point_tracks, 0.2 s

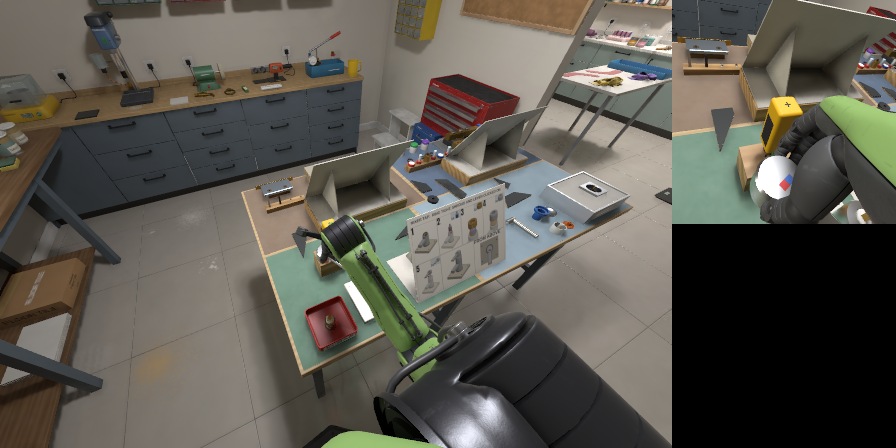R -27 75 710, -27 65 71, 26 -66 70, 39, tips 15 16 124, 24 71 126, 6 70 126, -10 43 56. Base. Head -33 46. Camera 805, 0 -70 -72
0: (337.5, 222.1, 0.624)
1: (322.3, 258.1, 0.689)
2: (328.4, 242.3, 0.730)
3: (0.015, 0.016, 0.124)
4: (0.024, 0.071, 0.126)
5: (0.006, 0.070, 0.126)
6: (-0.010, 0.043, 0.056)
base: (0.000, 0.000, 0.000)
head: (-0.581, 0.801)

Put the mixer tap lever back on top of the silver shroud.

0: (356.5, 220.4, 0.613)
1: (340.6, 253.3, 0.689)
2: (346.7, 242.0, 0.718)
3: (0.019, 0.058, 0.110)
4: (0.021, 0.050, 0.119)
5: (0.006, 0.050, 0.117)
head: (-0.578, 0.800)
